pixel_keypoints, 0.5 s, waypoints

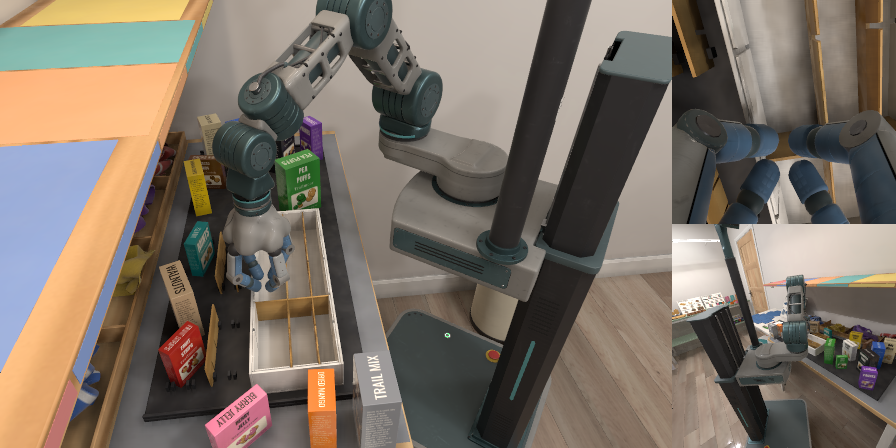R -129 98 854, 2 79 61, 68 44 -59, 19, tips 0 -19 156, 18 0 156, 0 19 155, -18 0 156. Base. Camera 704, -1 -79 -62

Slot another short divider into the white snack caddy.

R397457574408529564407539573t500505498i491500496m500492496r509500496 B500500500
